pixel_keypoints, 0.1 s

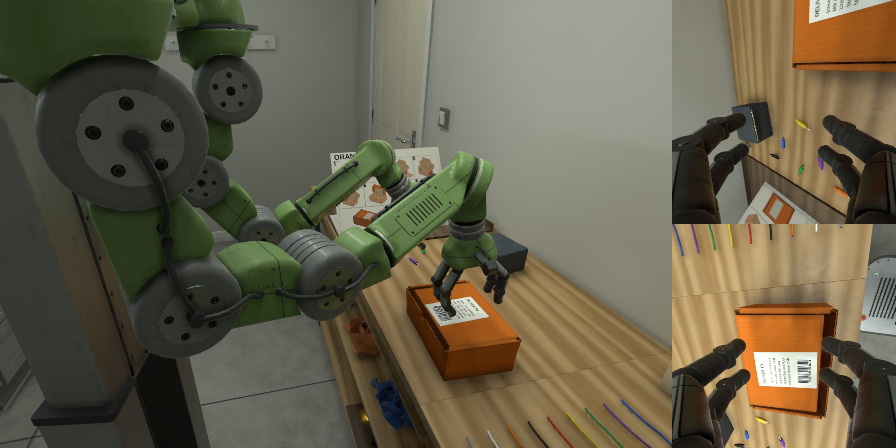R 264 146 730, 19 88 44, -97 25 -6, 77, tips 19 -46 147, 18 46 147, -18 46 147, -18 -46 147. L 248 16 942, 63 66 41, -76 63 16, 77, tips 18 47 147, 18 -47 147, -18 -47 147, -18 46 147. Base. Camera 1464, -2 -91 -42

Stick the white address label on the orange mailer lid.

R650543425678612430626635430t500500500i500501500m500501500r500498500 L570460500580528501612489500t500501500i500499500m500499500r500501500 B500500500
